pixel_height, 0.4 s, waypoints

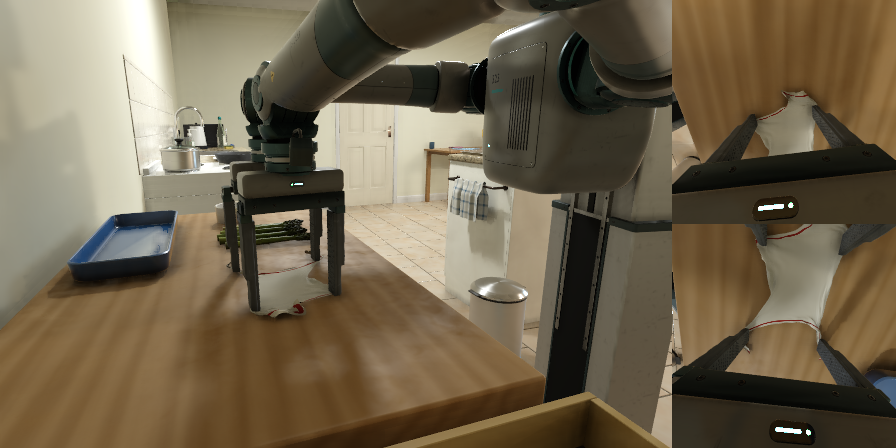R -106 221 650, 0 100 0, -94 0 -35, 127. L -58 221 505, 0 100 0, -92 0 -39, 103. Base. Camera 235, 0 24 97, 100 2 0

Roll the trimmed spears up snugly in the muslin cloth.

R276259009501500500501 L295295009499500499510 B500500500
